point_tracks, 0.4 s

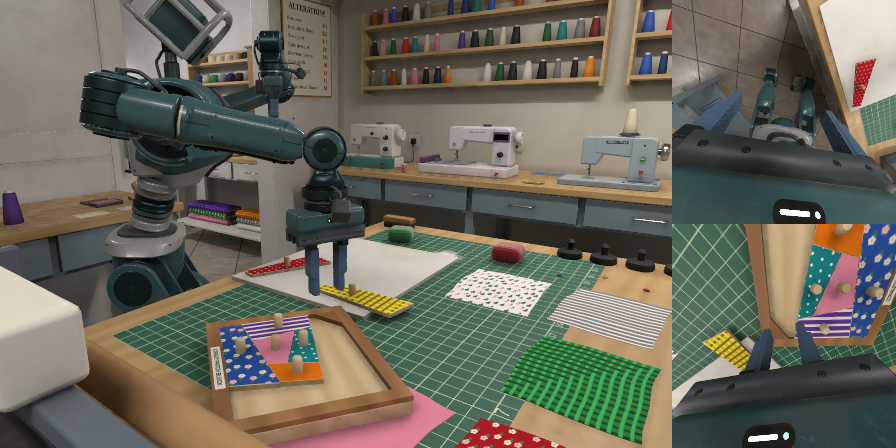R -14 93 721, 1 97 24, -87 13 -47, 33. L -174 -284 1297, 1 97 24, 19 23 -95, 110. Base. Camera 1201, -1 -97 -24
0: (324.2, 207.2, 0.693)
1: (340.4, 279.8, 0.733)
2: (310.4, 286.2, 0.709)
10: (270.9, 76.3, 1.268)
11: (274.0, 121.9, 1.235)
12: (271.2, 120.8, 1.359)
base: (0.000, 0.000, 0.000)

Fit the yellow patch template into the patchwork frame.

0: (344.1, 195.3, 0.805)
1: (357.2, 258.7, 0.846)
2: (331.9, 263.6, 0.822)
10: (270.8, 76.4, 1.269)
11: (274.0, 121.9, 1.235)
12: (271.2, 120.8, 1.359)
